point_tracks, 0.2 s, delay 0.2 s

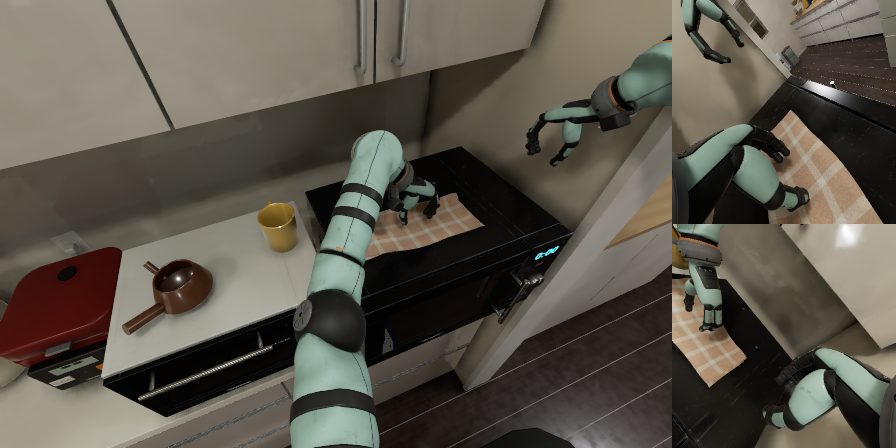R 383 -128 555, 8 69 72, -43 -62 65, 30, tips 13 18 104, 18 60 105, 3 60 105. L 174 -15 649, 7 70 71, -93 30 -20, 44, tips 12 -11 105, 18 -67 105, 3 -68 105. Camera 507, -7 -70 -71
0: (575.6, 86.8, 0.469)
1: (555.7, 159.9, 0.538)
2: (531.7, 147.0, 0.571)
3: (0.013, 0.018, 0.104)
4: (0.018, 0.060, 0.105)
5: (0.003, 0.060, 0.105)
10: (424.0, 169.9, 0.563)
11: (402.7, 220.3, 0.642)
12: (429.0, 211.6, 0.655)
13: (0.012, -0.011, 0.105)
14: (0.018, -0.067, 0.105)
15: (0.003, -0.068, 0.105)

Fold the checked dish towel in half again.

0: (575.5, 86.8, 0.469)
1: (555.6, 159.9, 0.538)
2: (531.6, 146.9, 0.571)
10: (421.8, 170.5, 0.568)
11: (401.1, 220.2, 0.648)
12: (427.3, 211.9, 0.660)
14: (0.018, -0.067, 0.106)
